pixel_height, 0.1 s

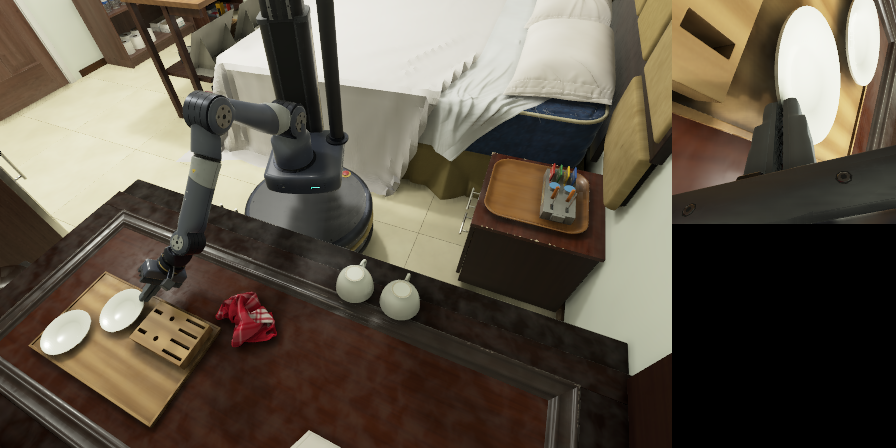R -607 842 497, -71 61 -36, -54 -79 -28, 3. Base. Camera 996, -6 75 65, 100 8 0

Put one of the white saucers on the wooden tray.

R145293162495500510497 B500500500
